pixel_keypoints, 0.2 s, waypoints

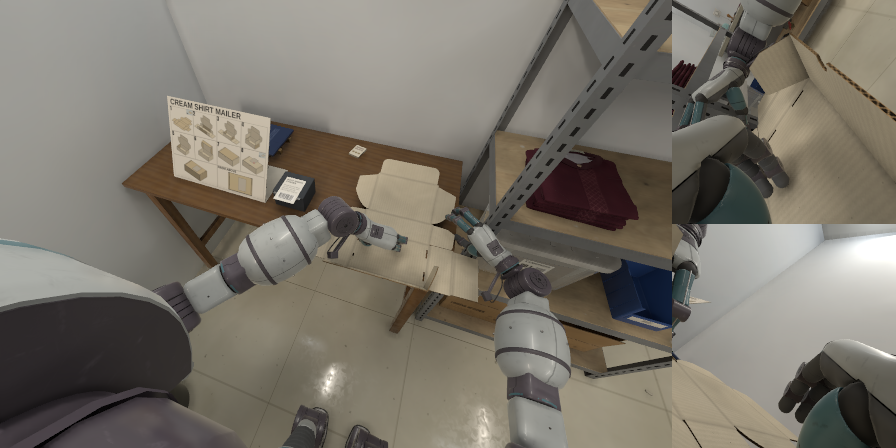R 391 11 866, -30 -35 88, -40 -79 -46, 68, tips 21 13 153, 30 102 155, 5 102 154. L 146 60 866, 16 18 97, -97 -17 19, 71, tips 21 -12 153, 30 -103 155, 6 -103 154. Base. Camera 757, 0 -60 -80

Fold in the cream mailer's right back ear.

R641524506616518505609487505t500500500i500500500m500500500 L542522513532526509554532512t508497501i502502500m500499500 B500500500
